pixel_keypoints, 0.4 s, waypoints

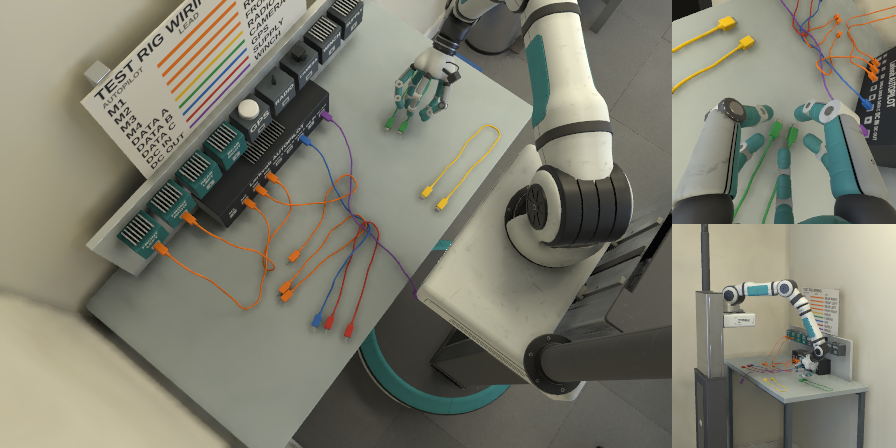R 192 -282 1340, -39 81 43, -72 -56 40, 52, tips 0 -34 147, 32 -10 147, 20 27 147, -20 28 146, -32 -11 147. Base. Camera 2126, 2 -29 -96

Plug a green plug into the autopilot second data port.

R597262502i500500500m500500500r500500500l500500500 B500500500
